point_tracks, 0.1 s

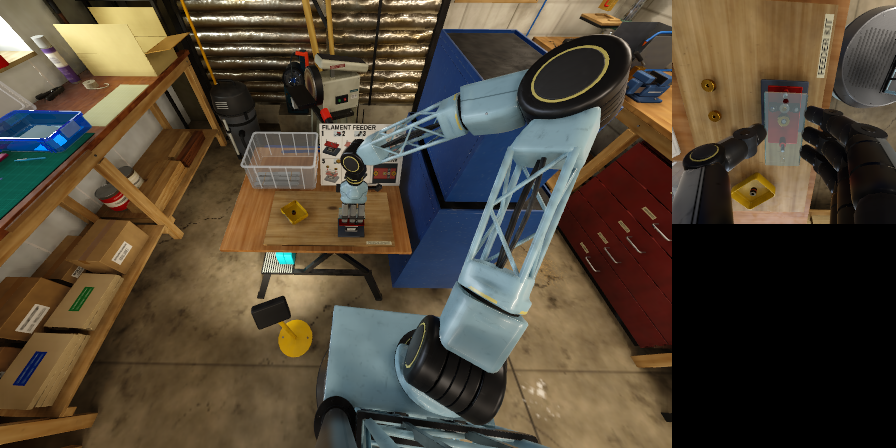R 66 -52 930, 0 58 82, -2 82 -58, 47, tips 0 -36 176, 30 34 178, 0 34 178, -30 34 178. Camera 871, 0 -57 -82
0: (352.6, 190.5, 0.833)
1: (350.6, 204.4, 0.950)
2: (350.9, 217.0, 0.911)
3: (0.000, -0.036, 0.176)
4: (0.030, 0.034, 0.178)
5: (0.000, 0.034, 0.178)
6: (-0.030, 0.034, 0.178)

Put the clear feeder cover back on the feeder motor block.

0: (352.8, 190.9, 0.834)
1: (350.9, 206.1, 0.947)
2: (351.1, 215.8, 0.917)
3: (0.000, -0.020, 0.171)
4: (0.030, 0.025, 0.176)
5: (0.000, 0.025, 0.176)
6: (-0.030, 0.025, 0.176)
